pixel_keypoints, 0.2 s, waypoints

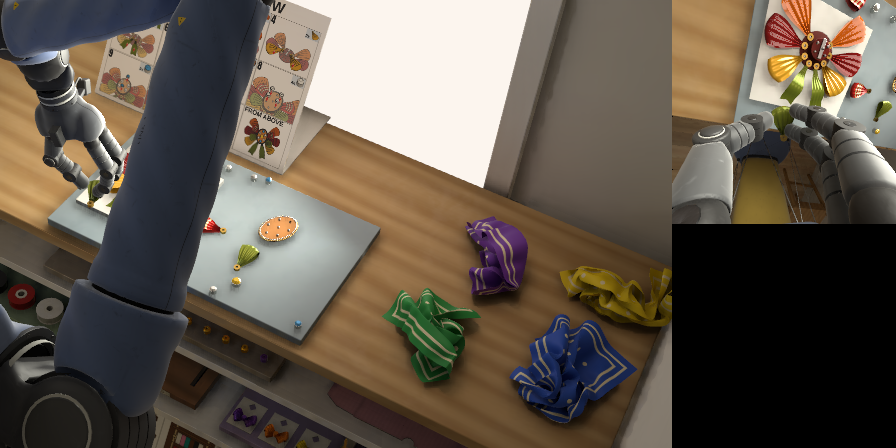R -404 -74 1819, 14 67 73, 96 10 -27, 17, tips 0 -25 177, 15 16 178, -15 12 178. Camera 1416, 8 -68 -73

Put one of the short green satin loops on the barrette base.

R244348502259427500271431501t500504499i500498499m500496498
